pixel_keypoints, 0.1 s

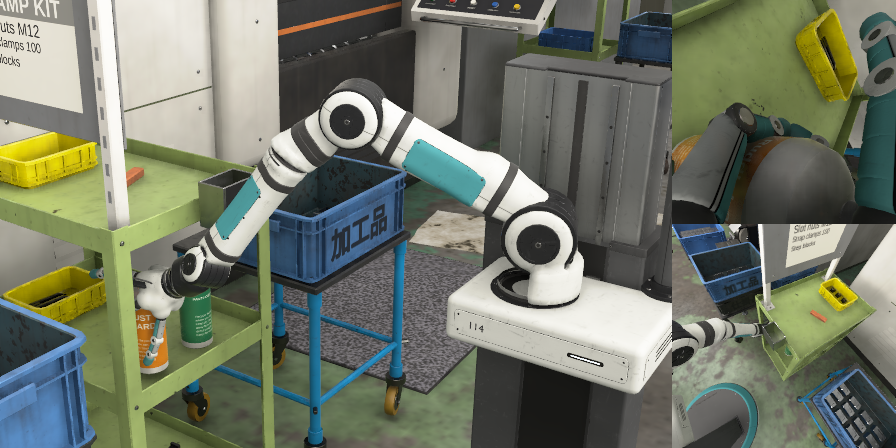R -408 164 1847, -69 34 64, 52 -37 77, 4, tips 0 -4 140, 90 -29 145, 5 6 140, -8 17 143, -108 -36 132. Camera 1523, 0 -93 -37

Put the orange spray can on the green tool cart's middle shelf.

R329596501291626502297620500t500524477i500500500m496491494r503487495l506504505
